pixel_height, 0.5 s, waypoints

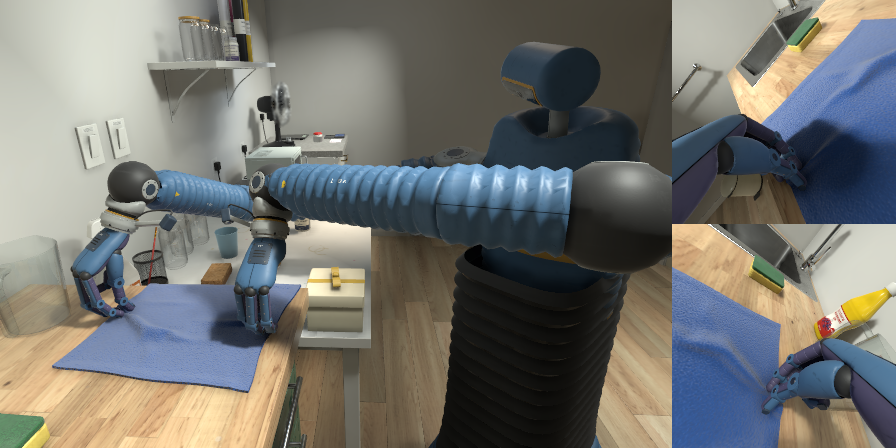R -419 408 656, 4 100 5, -61 7 -79, 7, tips 15 22 144, 23 44 142, 7 43 142, -9 31 71. L -143 408 599, 1 100 8, 20 -8 98, 6, tips 15 -22 144, 22 -42 142, 6 -43 141, -10 -43 138. Camera 585, -1 36 93, 100 3 0

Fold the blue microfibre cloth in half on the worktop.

R118311171500500500493t505558488i493478488m497477485r500501494 L260325170499500500494t505442488i492524486m498514493r500502500
